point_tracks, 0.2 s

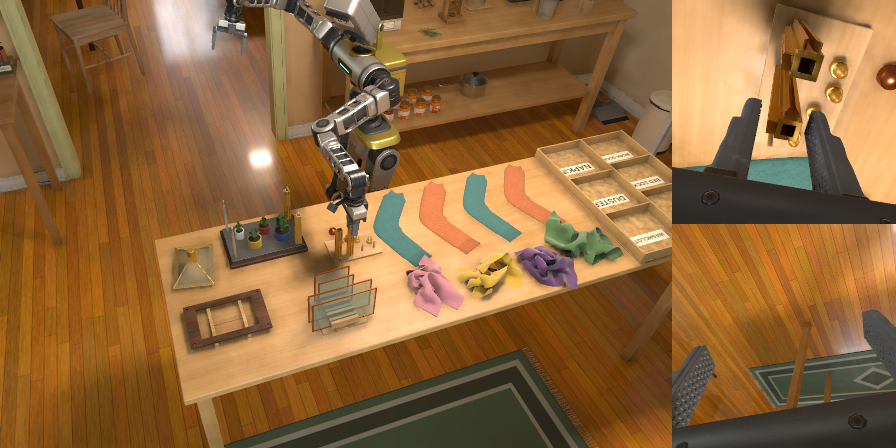R -455 -736 2376, -24 82 52, 95 8 30, 110. L 54 14 1879, -3 72 69, -34 -66 67, 34. Base. Camera 1449, 3 -72 -69
0: (231.0, 19.5, 2.314)
1: (211.2, 45.5, 2.356)
2: (242.3, 51.0, 2.396)
10: (353.0, 200.3, 1.795)
11: (348.3, 222.0, 1.897)
12: (354.2, 232.7, 1.861)
base: (0.000, 0.000, 0.000)

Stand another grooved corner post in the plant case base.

0: (231.1, 19.5, 2.315)
1: (211.3, 45.4, 2.356)
2: (242.4, 51.0, 2.396)
10: (352.8, 202.9, 1.803)
11: (348.2, 224.3, 1.904)
12: (354.0, 235.0, 1.868)
